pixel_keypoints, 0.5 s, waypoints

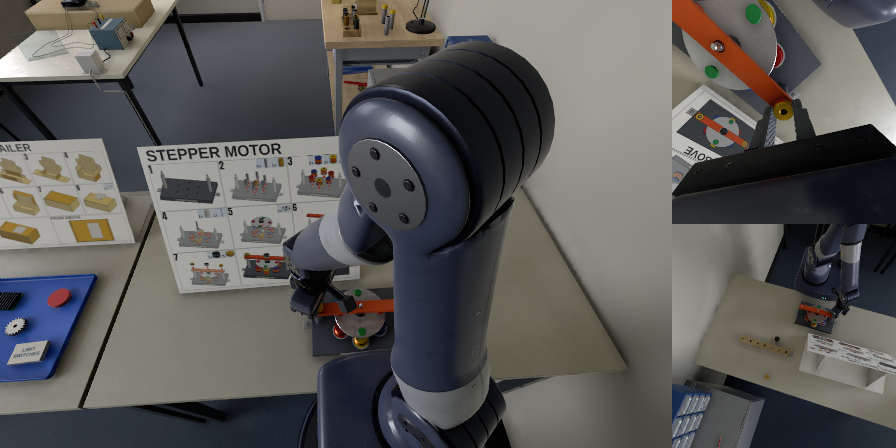R -43 179 669, 0 61 79, -40 73 -56, 25. Base. Head -3 53. Camera 758, 0 -60 -80

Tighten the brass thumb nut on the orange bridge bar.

R476581501488604505471635497 B500500500 E500500
